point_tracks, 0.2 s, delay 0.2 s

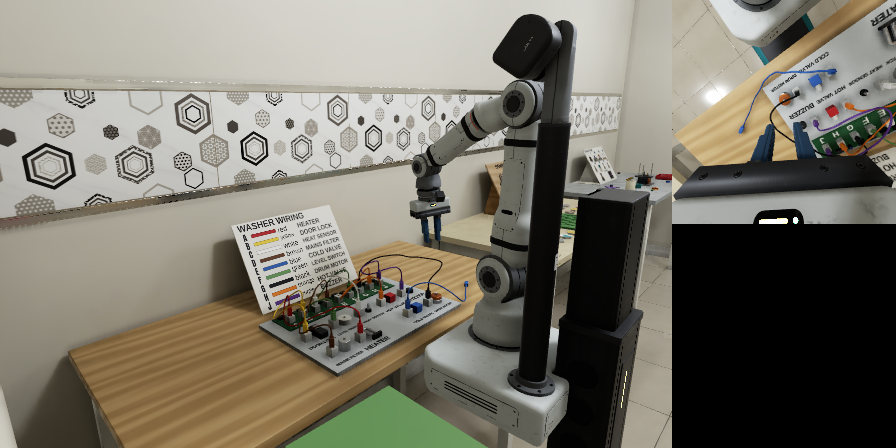R 294 41 1303, 13 96 26, -96 19 -20, 26. Base. Camera 1415, -3 -97 -25
0: (428.2, 198.3, 1.272)
1: (437.9, 235.0, 1.307)
2: (424.2, 237.9, 1.298)
base: (0.000, 0.000, 0.000)

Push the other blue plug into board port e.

0: (432.6, 196.9, 1.298)
1: (442.7, 232.4, 1.335)
2: (432.2, 236.5, 1.313)
